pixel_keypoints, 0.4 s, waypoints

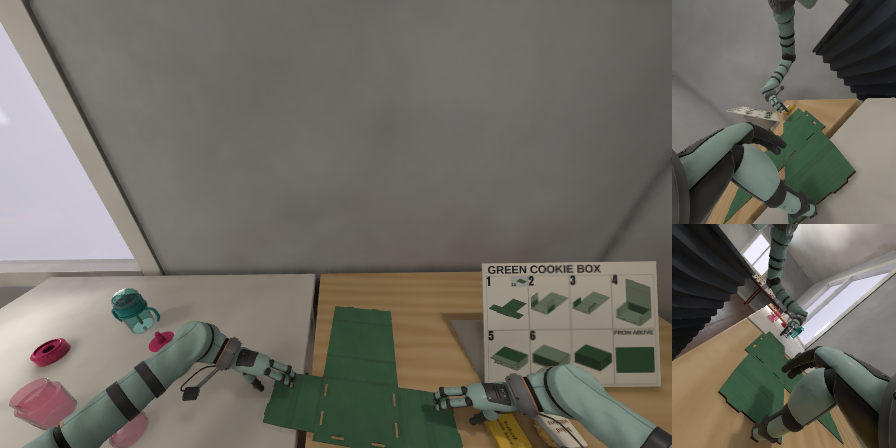R 251 393 467, -38 77 51, -90 -43 -3, 70, tips 13 -2 105, 18 81 105, 4 81 105. L -140 371 517, 41 82 40, -91 33 26, 70, tips 13 2 105, 18 -81 105, 4 -81 106. Base. Camera 1382, -2 -87 -48

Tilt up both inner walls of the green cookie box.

R667751490638796496601772477t500500500i500500500 L405698492422747494454740475t500500500i500500500m501500500 B500500500
